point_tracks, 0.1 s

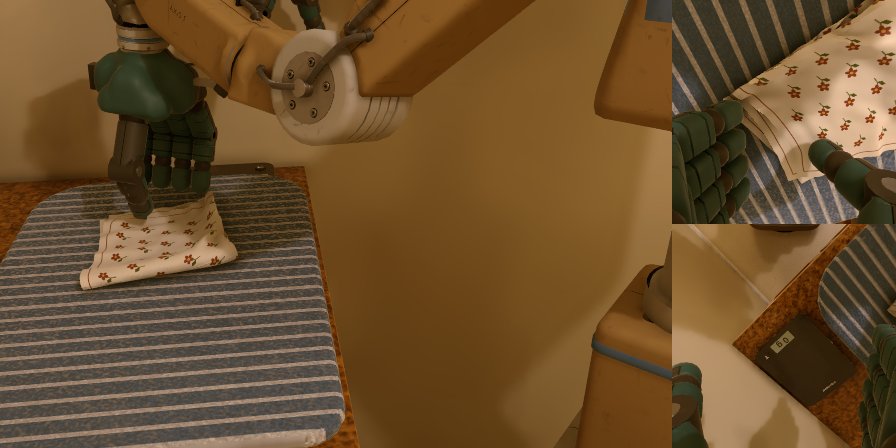R -90 -275 1066, 2 89 46, -62 37 -69, 156, tips 0 -96 181, 43 93 184, 14 93 184, -14 93 184, -43 93 184. L -234 -49 933, -4 89 45, -22 43 -88, 60, tips 0 38 181, 43 -48 184, 14 -48 184, -14 -48 184, -43 -48 184. Camera 515, -1 -89 -46
0: (269.3, -49.2, 1.011)
1: (312.6, 26.0, 1.127)
2: (230.9, 49.2, 1.006)
3: (0.000, -0.096, 0.181)
4: (0.043, 0.093, 0.184)
5: (0.014, 0.093, 0.184)
6: (-0.014, 0.093, 0.184)
7: (-0.043, 0.093, 0.184)
10: (146.8, 94.8, 0.879)
11: (139.5, 197.5, 0.898)
12: (167.0, 173.8, 0.968)
13: (0.000, 0.038, 0.181)
14: (0.043, -0.048, 0.184)
15: (0.014, -0.048, 0.184)
16: (-0.014, -0.048, 0.184)
17: (-0.043, -0.048, 0.184)

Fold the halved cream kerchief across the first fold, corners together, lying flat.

0: (269.0, -49.2, 1.010)
1: (312.4, 26.0, 1.127)
2: (230.7, 49.3, 1.005)
10: (148.8, 99.5, 0.882)
11: (139.9, 201.8, 0.900)
12: (167.6, 177.9, 0.971)
14: (0.043, -0.049, 0.184)
15: (0.014, -0.049, 0.184)
16: (-0.014, -0.049, 0.184)
17: (-0.043, -0.049, 0.184)
